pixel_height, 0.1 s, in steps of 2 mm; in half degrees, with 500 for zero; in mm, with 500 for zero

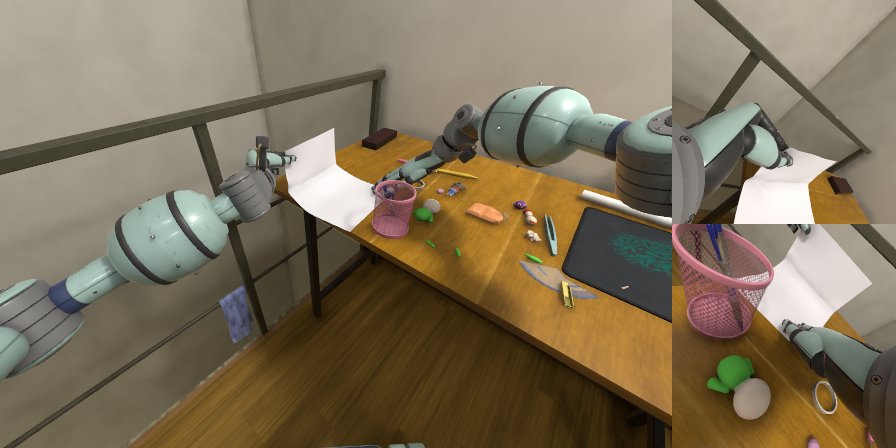R 198 384 573, 10 99 -3, -92 11 39, 29, tips 55 104 74, 27 143 97, 4 153 101, -17 145 98. L -110 263 572, 58 23 78, 80 -3 -59, 0, tips 14 -38 126, 17 -51 126, 6 -44 70, -10 -40 63. Camera 1124, 0 63 78, 100 0 0

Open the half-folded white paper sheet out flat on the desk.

R413202367498500497485t501500500i500500500m500490510r500499501 L293158431511500514500t502494499i501505499m500500501r500500500
